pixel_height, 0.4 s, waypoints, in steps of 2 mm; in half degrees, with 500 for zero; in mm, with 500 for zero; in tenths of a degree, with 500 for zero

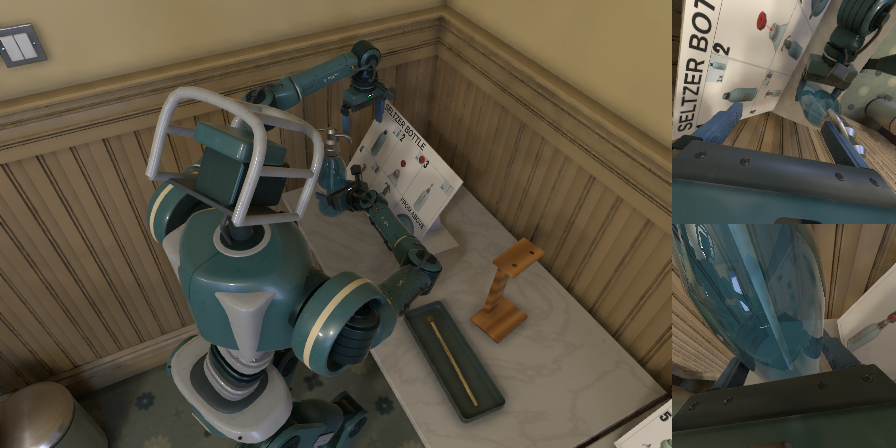R -23 1006 1118, -57 39 73, 79 0 61, 86. L 68 802 1161, -1 100 -1, -79 -1 -61, 110. Base. Camera 1863, -1 72 69, 100 1 0

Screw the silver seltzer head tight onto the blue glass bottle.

R330188428499500499490 L346134531500499499500 B500500500
